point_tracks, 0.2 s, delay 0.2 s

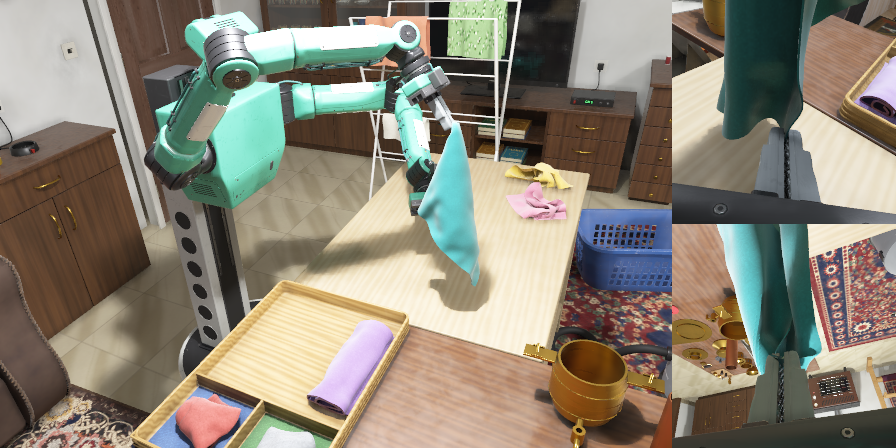R 250 -224 1179, 52 85 8, 61 -43 67, 2. L 271 17 1406, 11 79 -61, -99 11 -3, 2. Base. Camera 1668, -7 -86 -51
0: (419.7, 75.5, 1.169)
1: (444.6, 124.1, 1.171)
2: (449.3, 121.0, 1.186)
10: (427.2, 195.2, 1.479)
11: (432.7, 229.7, 1.405)
12: (440.8, 228.8, 1.406)
base: (0.000, 0.000, 0.000)

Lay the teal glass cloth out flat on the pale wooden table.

0: (415.1, 81.4, 1.148)
1: (442.1, 129.9, 1.157)
2: (445.6, 126.8, 1.171)
10: (443.5, 175.9, 1.466)
11: (443.6, 215.2, 1.418)
12: (451.2, 214.9, 1.416)
